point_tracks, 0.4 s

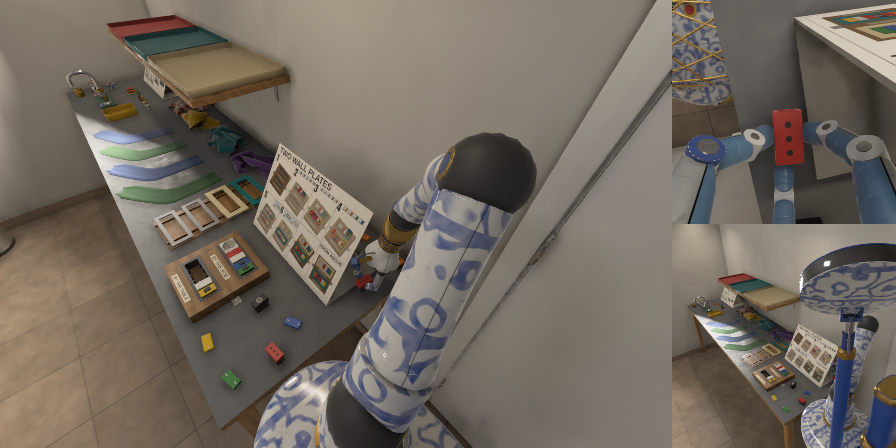R 88 155 815, -27 70 66, -1 -68 73, 28, tips 0 -17 147, 20 12 148, -23 14 146. Base. Head -39 45. Camera 744, 0 -71 -70
0: (383.6, 251.6, 0.736)
1: (367.9, 287.0, 0.798)
2: (366.3, 272.5, 0.833)
3: (0.000, -0.017, 0.147)
4: (0.020, 0.012, 0.148)
5: (-0.023, 0.014, 0.146)
base: (0.000, 0.000, 0.000)
head: (-0.677, 0.782)

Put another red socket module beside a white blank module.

0: (384.4, 252.3, 0.736)
1: (367.6, 285.4, 0.802)
2: (366.5, 275.2, 0.826)
3: (0.000, -0.012, 0.145)
4: (0.015, 0.006, 0.146)
